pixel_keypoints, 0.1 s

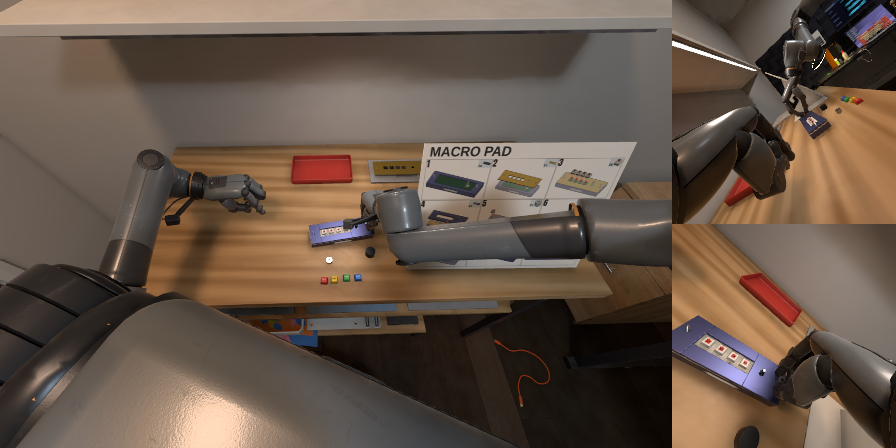R 86 -4 674, 1 56 83, -10 -83 55, 6, tips 17 35 124, 25 60 125, 6 55 124, -13 41 58. L -195 -39 668, 53 42 74, -84 38 39, 0, tips 23 -44 81, 23 -47 124, 6 -44 75, -13 -41 67. Head 22 56. Camera 598, 0 -56 -83

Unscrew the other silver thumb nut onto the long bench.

R537452501532501504531493497t500502499i500498499m500499499r500500501 L385438501t500500500i500501500m500500501r500500500
